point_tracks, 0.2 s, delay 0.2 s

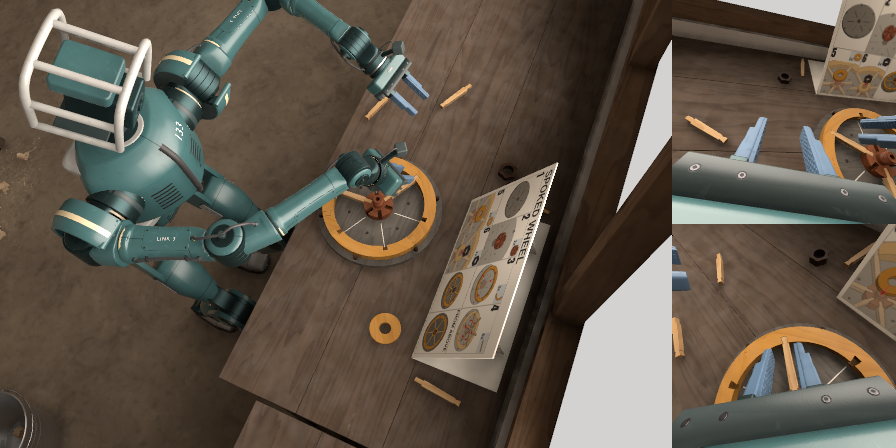R 162 -119 1362, 60 -2 80, 57 71 -41, 28. L 199 -297 1390, 75 62 25, -55 78 -30, 46. Base. Camera 2081, -12 -43 -90
0: (375.3, 170.7, 1.267)
1: (396.6, 166.7, 1.372)
2: (408.9, 180.1, 1.353)
10: (380.8, 68.2, 1.361)
11: (409.7, 111.5, 1.381)
12: (423.2, 92.2, 1.400)
base: (0.000, 0.000, 0.000)

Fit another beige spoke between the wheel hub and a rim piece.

0: (375.4, 170.4, 1.265)
1: (396.8, 166.4, 1.371)
2: (409.1, 179.7, 1.351)
10: (380.9, 68.2, 1.361)
11: (409.7, 111.5, 1.381)
12: (423.2, 92.2, 1.400)
